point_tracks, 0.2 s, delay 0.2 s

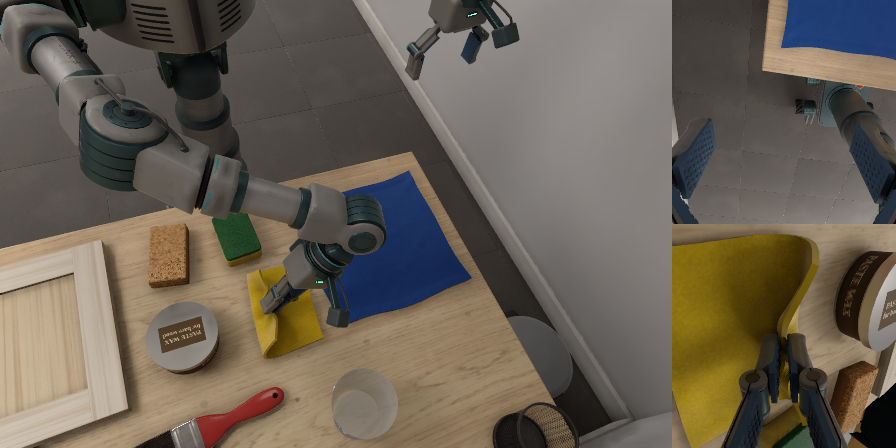R -103 130 743, -63 59 50, -68 -10 -73, 5. L 167 -252 730, -8 53 85, -89 34 -30, 96. Base. Camera 741, 8 -53 -85
0: (316.4, 262.2, 0.682)
1: (278.0, 302.4, 0.752)
2: (265.8, 302.8, 0.734)
10: (462.7, -4.3, 0.629)
11: (408.7, 75.5, 0.713)
12: (468.1, 58.0, 0.748)
base: (0.000, 0.000, 0.000)

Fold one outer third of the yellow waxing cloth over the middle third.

0: (306.4, 261.8, 0.671)
1: (285.1, 300.7, 0.759)
2: (263.5, 304.0, 0.734)
10: (462.7, -4.4, 0.628)
11: (408.6, 75.4, 0.713)
12: (468.0, 58.0, 0.747)
